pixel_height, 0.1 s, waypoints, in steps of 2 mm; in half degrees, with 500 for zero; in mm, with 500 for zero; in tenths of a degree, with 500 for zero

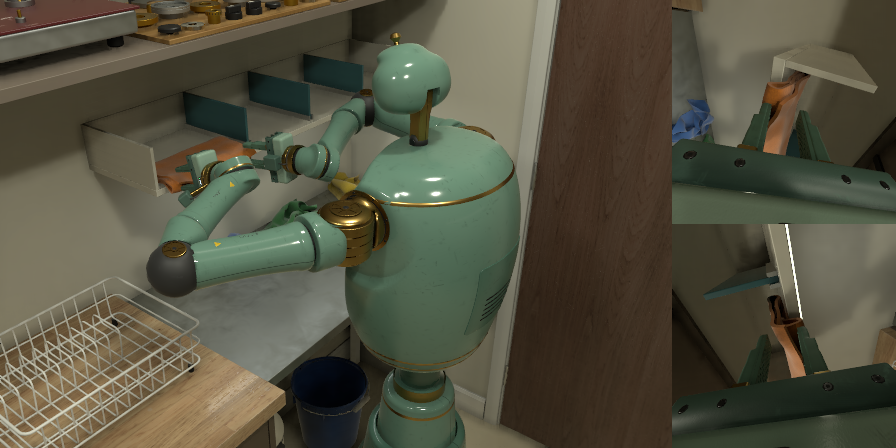R -214 625 1510, -84 11 54, 9 99 -6, 33. L -341 617 1354, -67 31 67, -22 -95 22, 32. Base. Camera 1919, 0 48 88, 100 1 0

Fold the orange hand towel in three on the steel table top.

R247149652499501499492 L182174654500500500494 B500500500
